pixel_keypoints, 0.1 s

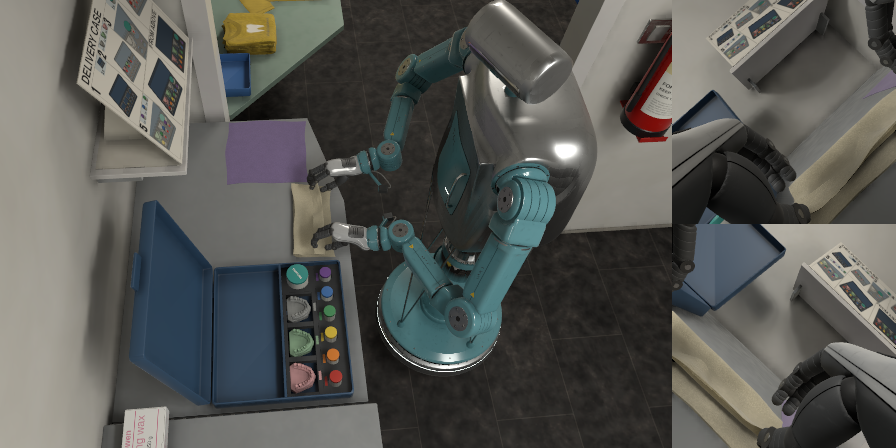R -51 -107 1754, -64 50 58, -75 -24 -62, 25, tips 16 26 125, 21 67 125, 4 67 125. L -36 54 1653, -65 39 65, 76 38 53, 25, tips 15 -26 124, 21 -67 125, 4 -67 125. Base. Camera 1454, 4 -54 -84

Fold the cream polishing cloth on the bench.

R507405493490445498475438498t500500500i500501500m500501500 L512499493495532498478522498t500500499i500500500m500500500 B500500500
